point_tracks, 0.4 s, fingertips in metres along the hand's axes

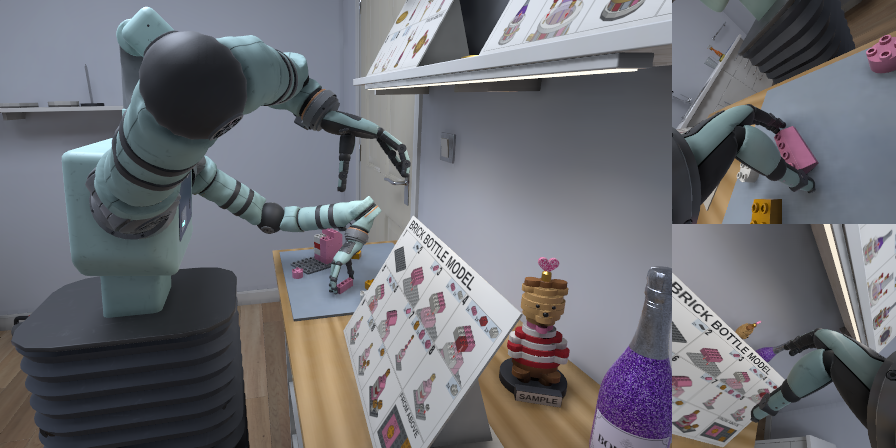R 57 -71 649, 23 97 5, 97 -22 -14, 81, tips 13 -10 103, 18 89 104, 3 89 105. L 17 158 1129, 2 96 29, 56 -25 79, 78, tips 13 6 104, 18 -84 106, 3 -85 106. Base. Camera 504, -2 -96 -29
0: (354.0, 100.9, 0.643)
1: (340.1, 184.9, 0.656)
2: (403.5, 169.7, 0.642)
3 thumb: (0.013, -0.010, 0.103)
4 index: (0.018, 0.089, 0.104)
5 middle: (0.003, 0.089, 0.105)
10: (340.7, 239.6, 1.094)
11: (351.0, 275.3, 1.168)
12: (331.0, 288.4, 1.091)
13 thumb: (0.013, 0.006, 0.104)
14 index: (0.018, -0.084, 0.106)
15 middle: (0.003, -0.085, 0.106)
base: (0.000, 0.000, 0.000)

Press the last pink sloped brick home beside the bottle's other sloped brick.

0: (354.1, 101.0, 0.643)
1: (340.2, 185.0, 0.656)
2: (403.7, 169.7, 0.642)
10: (340.6, 239.9, 1.094)
11: (349.8, 276.3, 1.163)
12: (332.4, 287.8, 1.096)
13 thumb: (0.013, 0.000, 0.104)
14 index: (0.018, -0.076, 0.105)
15 middle: (0.003, -0.075, 0.105)
